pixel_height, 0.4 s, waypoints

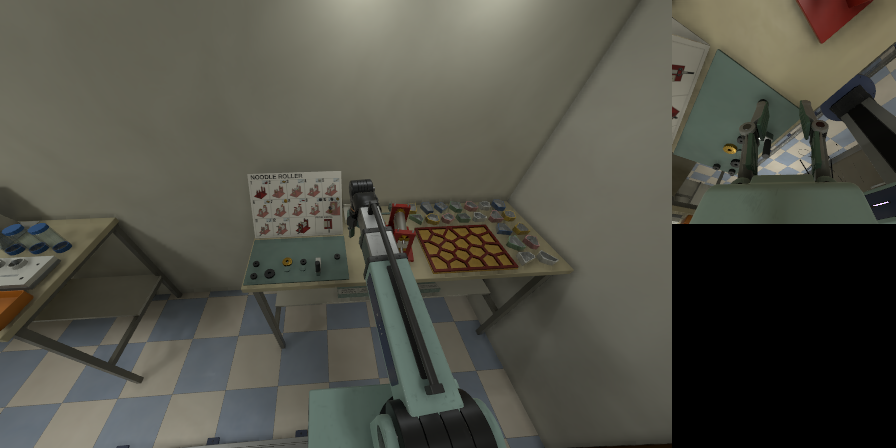R 83 659 610, 0 100 0, 71 0 -70, 40. Base. Camera 791, 0 69 72, 100 0 0

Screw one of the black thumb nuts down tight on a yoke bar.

R336249056500463500501
